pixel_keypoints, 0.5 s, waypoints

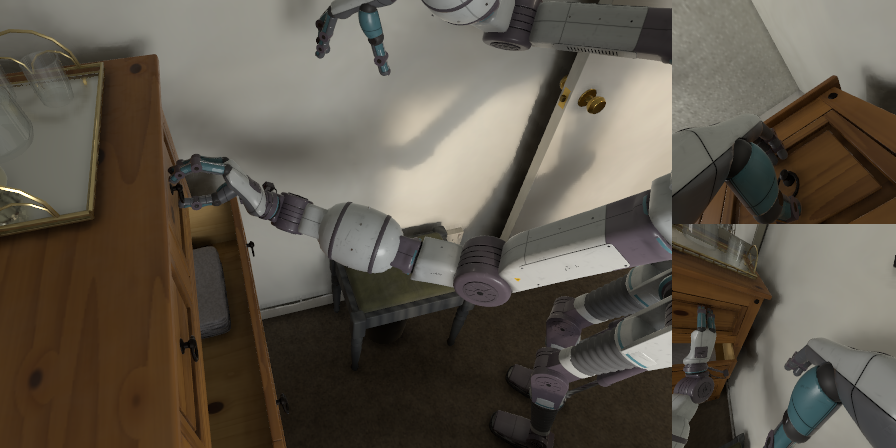R 33 -337 966, 0 65 76, -87 -38 32, 119, tips 21 -14 152, 30 130 154, 6 130 155. L -316 -76 985, -96 18 -19, -3 66 75, 64, tips 21 -13 153, 30 -97 154, 6 -97 154. Camera 1063, 0 -65 -76

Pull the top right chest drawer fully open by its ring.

R517163501546266501486239501t500500500i500500500m500500500 L411427501356457494350421505t501486500i500500500m500500500
